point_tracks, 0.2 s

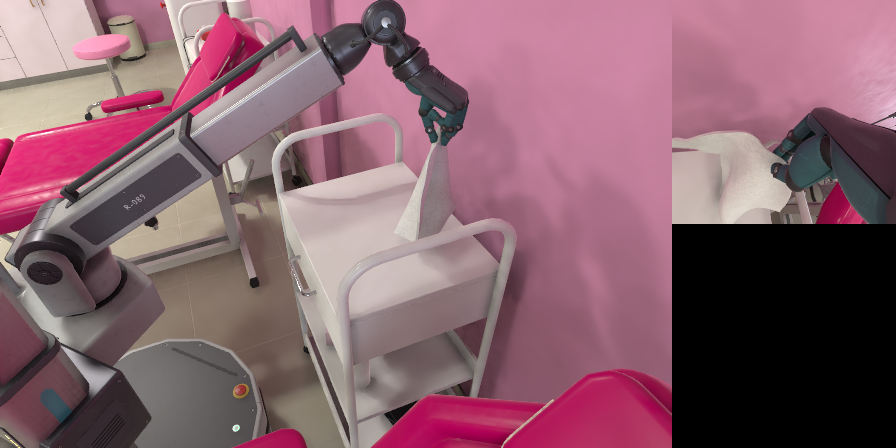R 198 -164 833, 6 77 63, 94 16 -30, 2, tips 14 33 123, 23 49 119, 9 52 125, -8 28 65, -17 31 56. Camera 1453, -7 -77 -63
0: (447.8, 71.4, 0.757)
1: (435.6, 134.4, 0.836)
2: (447.8, 135.7, 0.830)
3: (0.014, 0.033, 0.123)
4: (0.023, 0.049, 0.119)
5: (0.009, 0.052, 0.125)
6: (-0.008, 0.028, 0.065)
7: (-0.017, 0.031, 0.056)

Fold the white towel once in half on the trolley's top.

0: (452.2, 51.2, 0.740)
1: (440.0, 117.4, 0.819)
2: (451.1, 118.5, 0.813)
3: (0.018, 0.056, 0.114)
4: (0.021, 0.042, 0.116)
5: (0.005, 0.038, 0.118)
6: (-0.008, 0.028, 0.063)
7: (-0.016, 0.031, 0.058)
